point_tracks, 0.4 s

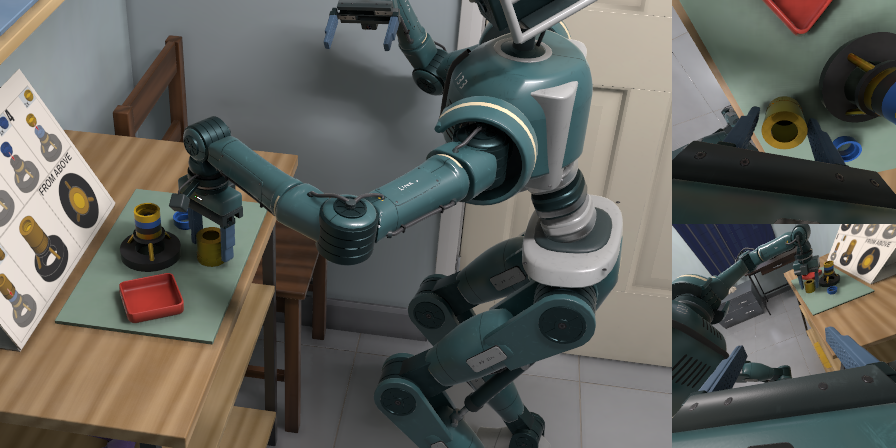R 42 -356 2057, -22 82 -53, -96 -8 28, 110. L -213 35 1806, -3 83 56, -74 -40 54, 66. Base. Camera 1090, 2 -82 -56
0: (369.2, -1.9, 2.120)
1: (388.8, 42.5, 2.039)
2: (324.9, 40.2, 2.075)
10: (208.5, 184.4, 1.738)
11: (194.6, 233.5, 1.829)
12: (228.3, 253.8, 1.783)
base: (0.000, 0.000, 0.000)

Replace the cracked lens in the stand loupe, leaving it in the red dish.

0: (369.3, -1.9, 2.120)
1: (388.8, 42.5, 2.039)
2: (324.9, 40.2, 2.075)
10: (207.1, 157.3, 1.710)
11: (191.8, 207.8, 1.800)
12: (220.1, 229.4, 1.754)
